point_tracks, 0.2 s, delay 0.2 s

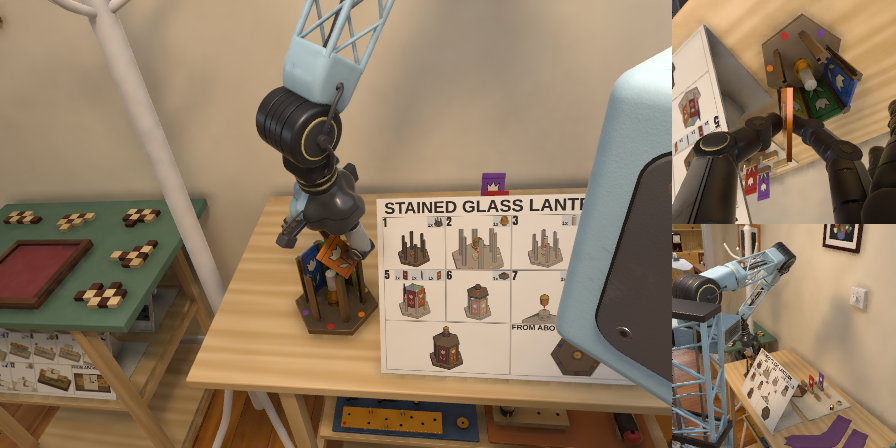R 16 42 776, 23 59 77, -72 -43 54, 0, tips 0 -13 175, 30 115 165, 0 10 178, -30 114 165. Camera 680, -13 -79 -60
0: (327.7, 203.9, 0.683)
1: (348.5, 250.0, 0.771)
2: (340.0, 244.7, 0.781)
3: (0.000, -0.013, 0.175)
4: (0.030, 0.115, 0.165)
5: (0.000, 0.010, 0.178)
6: (-0.030, 0.114, 0.165)

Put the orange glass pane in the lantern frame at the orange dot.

0: (328.3, 224.6, 0.710)
1: (350.4, 267.5, 0.795)
2: (343.2, 261.2, 0.807)
3: (0.000, -0.011, 0.175)
4: (0.030, 0.114, 0.166)
5: (0.000, 0.006, 0.177)
6: (-0.030, 0.115, 0.165)
